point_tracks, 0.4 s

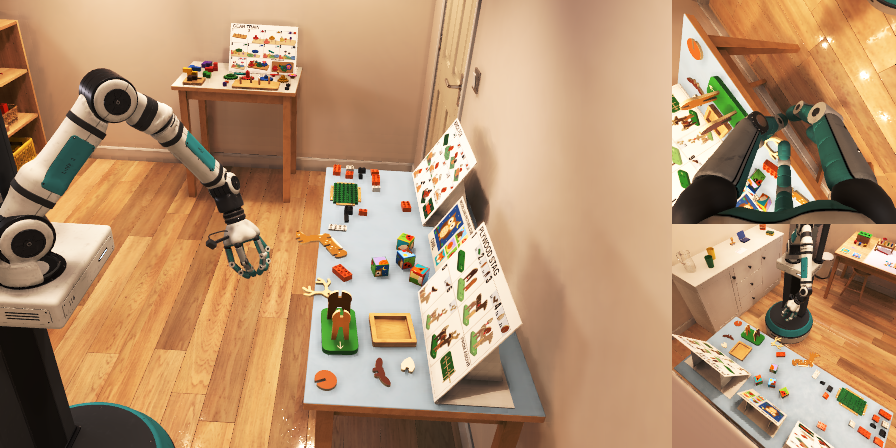R -232 133 1569, 30 94 15, 15 -20 97, 39, tips 0 -6 146, 17 -6 147, 23 31 146, -22 31 146, -17 -5 146. Base. Camera 1048, 5 -85 -52
0: (238.7, 230.2, 1.551)
1: (249.4, 273.3, 1.540)
2: (255.7, 267.3, 1.598)
3: (0.000, -0.006, 0.146)
4: (0.017, -0.006, 0.147)
5: (0.023, 0.031, 0.146)
6: (-0.022, 0.031, 0.146)
7: (-0.017, -0.005, 0.146)
base: (0.000, 0.000, 0.000)

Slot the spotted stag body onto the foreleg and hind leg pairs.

0: (248.6, 234.0, 1.608)
1: (270.7, 269.3, 1.578)
2: (270.5, 269.3, 1.637)
3: (0.000, -0.006, 0.145)
4: (0.017, -0.005, 0.147)
7: (-0.018, -0.006, 0.147)
